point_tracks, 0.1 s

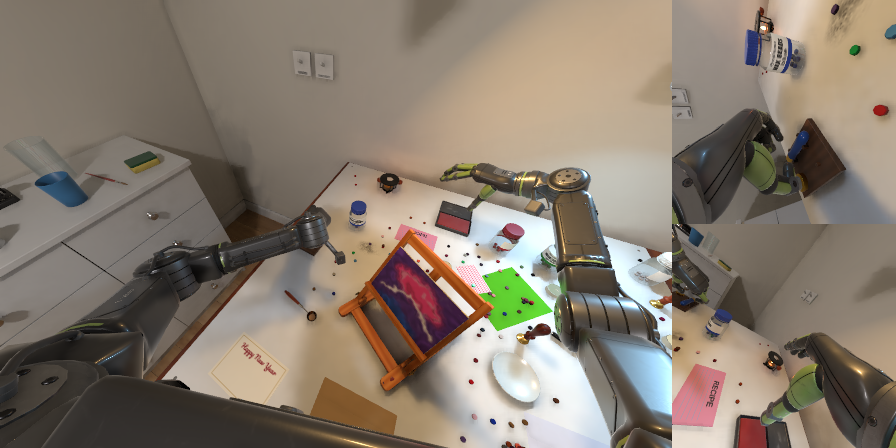R 355 -91 654, -35 32 88, -63 -77 3, 96, tips 15 -12 123, 21 106 124, 4 106 125, -13 107 122, -28 104 102. L -85 19 733, -50 29 81, -54 63 -56, 23, tips 17 -18 107, 17 -68 108, 7 -43 74, -10 -40 66, -22 -39 59. Base. Head 10 48. Camera 594, 0 -67 -74
0: (497.4, 170.2, 0.549)
1: (469.6, 207.2, 0.653)
2: (443.8, 176.6, 0.656)
3: (0.015, -0.012, 0.123)
4: (0.021, 0.106, 0.124)
5: (0.004, 0.106, 0.125)
6: (-0.013, 0.107, 0.122)
7: (-0.028, 0.104, 0.102)
10: (326.4, 217.5, 0.635)
11: (305.1, 233.1, 0.721)
12: (313.0, 224.8, 0.745)
13: (0.017, -0.018, 0.107)
14: (0.017, -0.068, 0.108)
15: (0.007, -0.043, 0.074)
16: (-0.010, -0.040, 0.066)
17: (-0.022, -0.039, 0.059)
base: (0.000, 0.000, 0.000)
head: (0.173, 0.837)

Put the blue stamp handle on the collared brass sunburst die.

0: (497.3, 170.2, 0.549)
1: (469.6, 207.2, 0.653)
2: (443.8, 176.7, 0.656)
10: (326.7, 219.2, 0.640)
11: (306.1, 233.9, 0.728)
12: (312.8, 226.8, 0.748)
13: (0.017, -0.021, 0.107)
14: (0.017, -0.067, 0.108)
15: (0.007, -0.043, 0.075)
17: (-0.021, -0.039, 0.059)
head: (0.172, 0.837)
